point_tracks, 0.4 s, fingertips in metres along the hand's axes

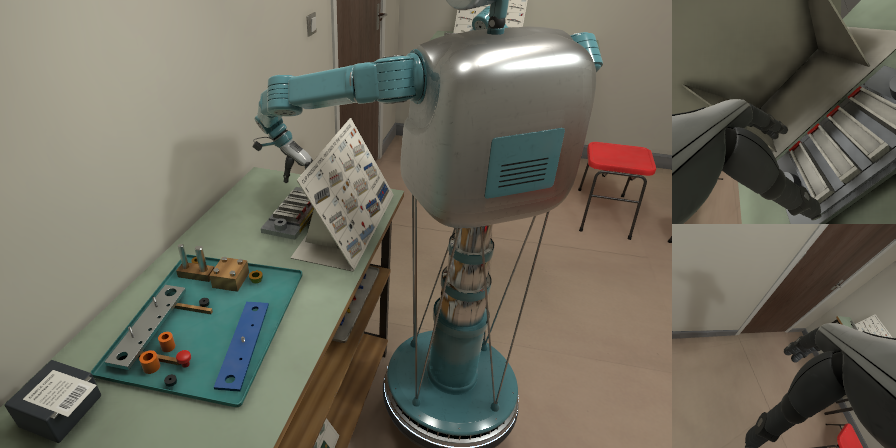R 421 -508 1719, 3 82 57, -26 -54 80, 96, tips 15 -12 123, 21 106 124, 4 106 125. L -113 -136 1639, 2 82 57, -93 -19 31, 93, tips 15 7 124, 24 -98 127, 6 -102 126. Base. Camera 898, -3 -82 -57
0: (462.6, 37.4, 1.651)
1: (466.5, 79.1, 1.672)
2: (451.0, 68.7, 1.765)
3 thumb: (0.015, -0.012, 0.123)
4 index: (0.021, 0.106, 0.124)
5 middle: (0.004, 0.106, 0.125)
10: (297.8, 147.7, 1.570)
11: (284.7, 178.3, 1.657)
12: (316.1, 184.0, 1.621)
13 thumb: (0.015, 0.007, 0.124)
14 index: (0.024, -0.098, 0.127)
15 middle: (0.006, -0.102, 0.126)
base: (0.000, 0.000, 0.000)

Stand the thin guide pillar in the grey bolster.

0: (462.6, 37.5, 1.651)
1: (466.5, 79.2, 1.673)
2: (451.1, 68.8, 1.766)
10: (297.3, 141.1, 1.558)
11: (283.8, 172.4, 1.645)
12: (316.2, 178.0, 1.608)
13 thumb: (0.015, 0.009, 0.124)
14 index: (0.024, -0.102, 0.125)
15 middle: (0.006, -0.103, 0.125)
